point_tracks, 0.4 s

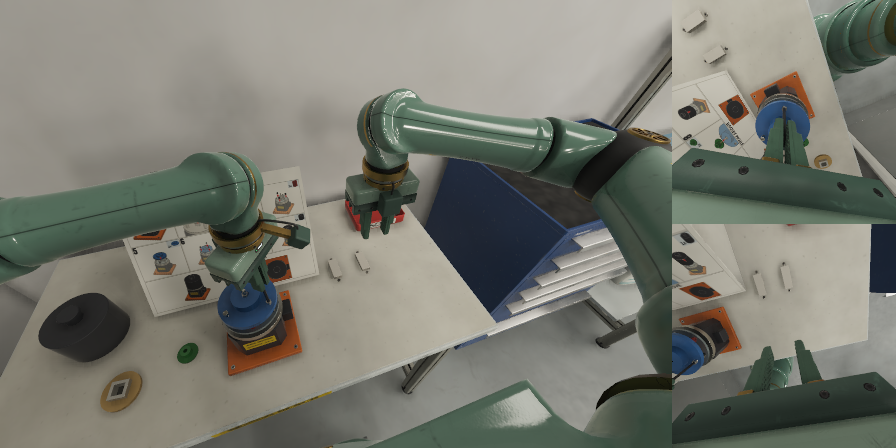R 75 10 503, 0 69 72, 96 -21 20, 30. L -132 100 454, 0 68 73, -35 68 -64, 4. Base. Camera 629, 0 -70 -72
0: (382.0, 177.1, 0.417)
1: (361.8, 231.1, 0.498)
2: (386.1, 225.5, 0.508)
10: (241.2, 235.4, 0.367)
11: (255.4, 286.2, 0.446)
12: (262.9, 274.7, 0.462)
base: (0.000, 0.000, 0.000)

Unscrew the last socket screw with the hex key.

0: (382.2, 177.1, 0.417)
1: (361.9, 231.0, 0.498)
2: (386.2, 225.4, 0.508)
10: (242.3, 235.8, 0.368)
11: (262.2, 285.5, 0.449)
12: (258.2, 276.9, 0.460)
